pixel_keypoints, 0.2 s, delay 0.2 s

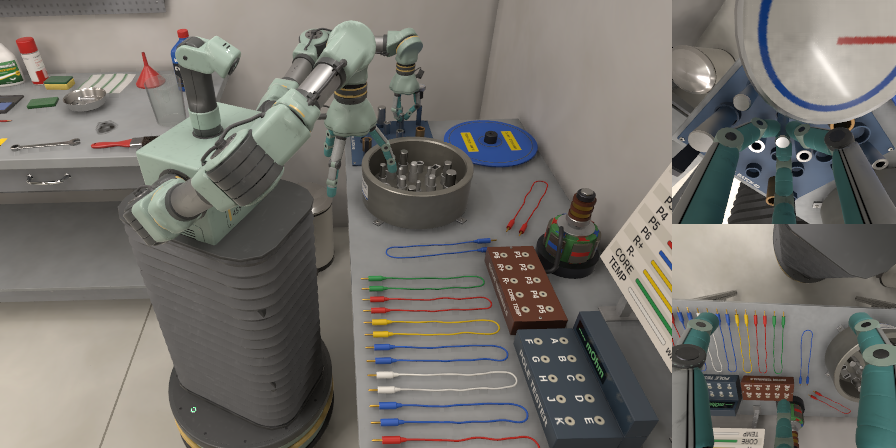R 29 -109 1006, 2 78 63, 45 -57 69, 142, tips 0 -82 147, 71 41 147, -71 41 147. L 221 -359 1696, 2 78 62, 98 10 -17, 10, tips 0 11 146, 11 -7 146, -12 -7 146. Base. Camera 1707, -2 -78 -63

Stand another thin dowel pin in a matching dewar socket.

R513333500495448500530387500 L568274490569327491563327490t500482489i476514482m524514483 B500500500
